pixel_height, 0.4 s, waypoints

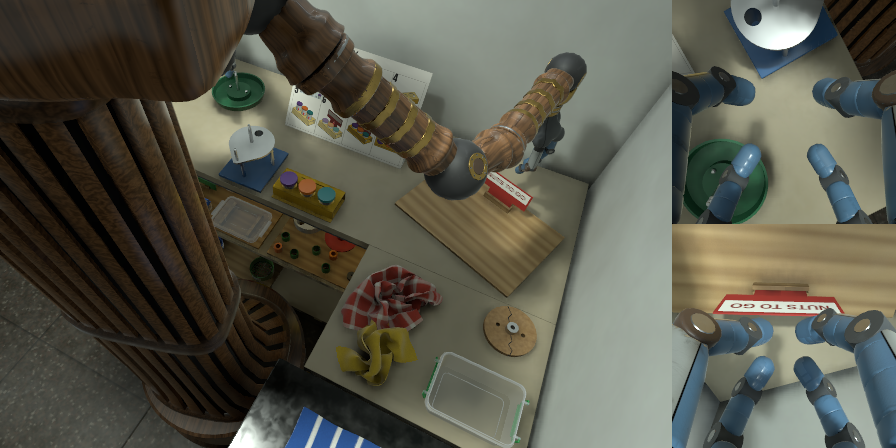R 513 906 827, -1 100 0, 2 1 100, 34, tips 0 -27 179, 27 0 179, 0 26 179, -26 0 179. L -331 860 1097, 25 90 -36, -21 -31 -93, 72, tips 0 46 179, 46 0 179, 0 -45 179, -46 0 178. Base. Camera 1099, 2 83 56, 100 -3 0

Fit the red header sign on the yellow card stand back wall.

R507181107500503500501t500500500i500500500m500500500r500500500 L212073239500500500499t500500500i500500500m500500500r500500500 B500500500
